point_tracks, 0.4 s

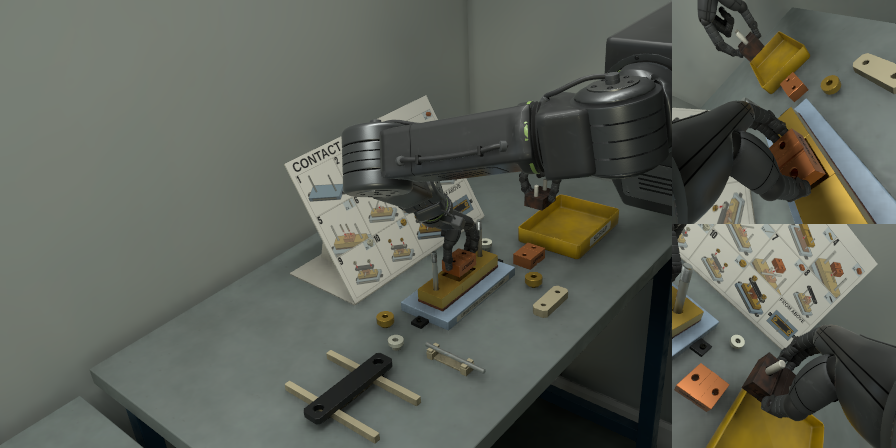R 406 -61 1492, 8 86 50, -73 -29 62, 34, tips 13 15 105, 20 62 105, 6 62 106, -8 35 47, -18 35 43. L 232 63 1409, 9 89 45, -69 38 -61, 48, tips 13 -7 104, 20 -68 105, 5 -68 105, -9 -36 47, -18 -35 43. Base. Camera 832, -11 -87 -48
0: (542.2, 136.8, 1.432)
1: (551.3, 195.9, 1.475)
2: (526.9, 188.7, 1.509)
3: (0.013, 0.015, 0.105)
4: (0.020, 0.062, 0.105)
5: (0.006, 0.062, 0.106)
6: (-0.008, 0.035, 0.047)
7: (-0.018, 0.035, 0.043)
10: (457.6, 198.8, 1.355)
11: (447.6, 264.0, 1.388)
12: (469.1, 249.1, 1.430)
13: (0.013, -0.007, 0.104)
14: (0.020, -0.068, 0.105)
15: (0.005, -0.068, 0.105)
16: (-0.009, -0.036, 0.047)
17: (-0.018, -0.035, 0.043)
base: (0.000, 0.000, 0.000)

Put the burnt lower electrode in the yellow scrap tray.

0: (570.1, 155.8, 1.503)
1: (574.7, 210.7, 1.550)
2: (557.2, 205.4, 1.575)
3: (0.015, 0.042, 0.097)
4: (0.019, 0.048, 0.102)
5: (0.005, 0.048, 0.101)
6: (-0.008, 0.035, 0.048)
7: (-0.018, 0.034, 0.043)
10: (457.6, 198.8, 1.354)
11: (449.8, 262.4, 1.392)
12: (466.7, 250.7, 1.425)
13: (0.015, -0.036, 0.099)
14: (0.019, -0.053, 0.103)
15: (0.005, -0.054, 0.102)
17: (-0.018, -0.035, 0.042)
